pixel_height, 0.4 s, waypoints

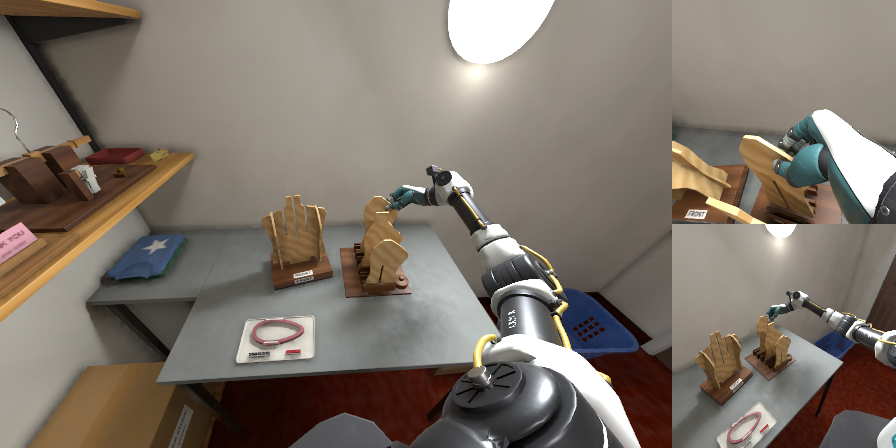R 188 432 667, -78 62 -5, -7 0 100, 1, tips 16 38 124, 21 54 126, 4 53 125, -13 51 121, -27 51 109. Base. Head -33 36. Camera 696, 1 61 79, 100 -1 0

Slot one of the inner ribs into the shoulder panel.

R387201281500500500499t501518493i500491496m500496498r500498499l500500500 B500500500
